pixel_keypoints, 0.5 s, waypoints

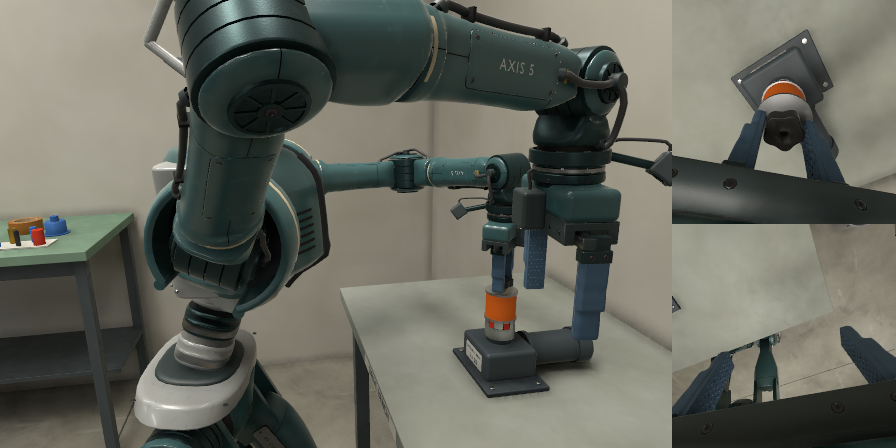R 223 76 485, 3 97 25, -2 25 -97, 110. L 312 108 901, 4 97 25, 58 -23 78, 37. Base. Camera 523, -3 -97 -25

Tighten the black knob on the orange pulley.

R728435500 L667492500671575508657595491 B500500500
